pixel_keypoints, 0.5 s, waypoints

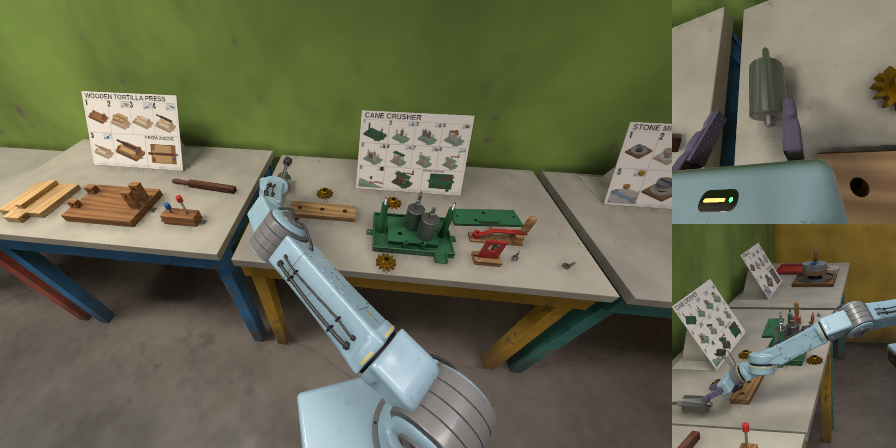R -192 -158 1038, 3 -30 95, 100 10 0, 72. Base. Camera 695, 0 -71 -71

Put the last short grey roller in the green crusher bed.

R446450551443442547462446547 B500500500
